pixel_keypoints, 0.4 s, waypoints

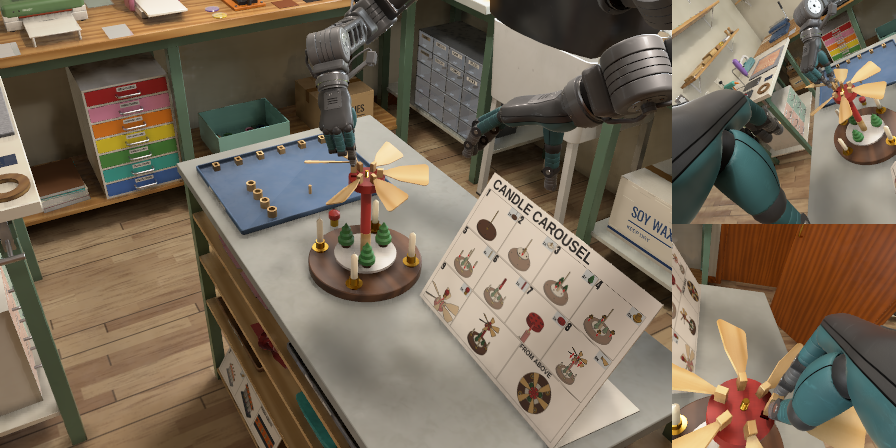R 32 -131 1355, 23 83 51, -11 54 -84, 0, tips 15 36 125, 16 54 126, 7 44 66, -11 41 59. L 253 -87 969, -13 74 66, 77 49 -40, 96, tips 15 12 123, 21 -106 124, 4 -106 125, -13 -107 122. Base. Camera 956, -1 -81 -58

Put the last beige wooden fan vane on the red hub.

R502319504515400502515406502t501507498i501492498m500500501r500500500 L702298500712435500641381500 B499500500
